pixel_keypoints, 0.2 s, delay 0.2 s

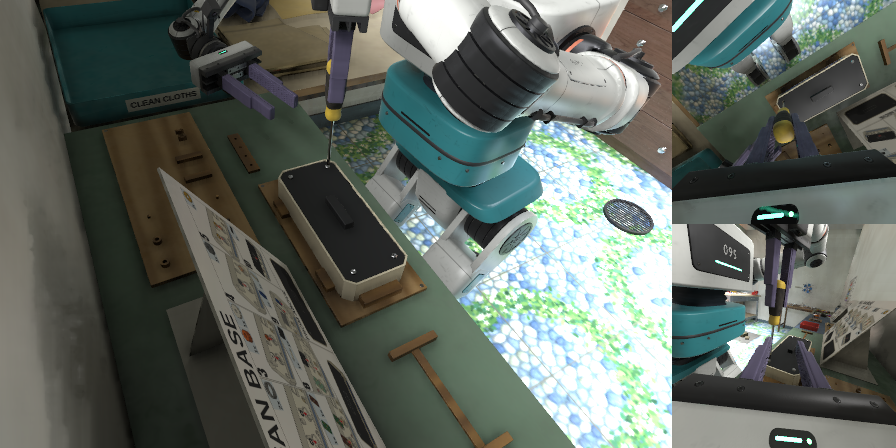R -98 -208 768, 73 59 -35, -67 51 -54, 44. L -2 -215 696, -10 67 74, 10 74 -66, 29. Base. Camera 583, 9 -67 -74

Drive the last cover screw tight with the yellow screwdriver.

R399273500455312498430330502 L507179500502300517493292482
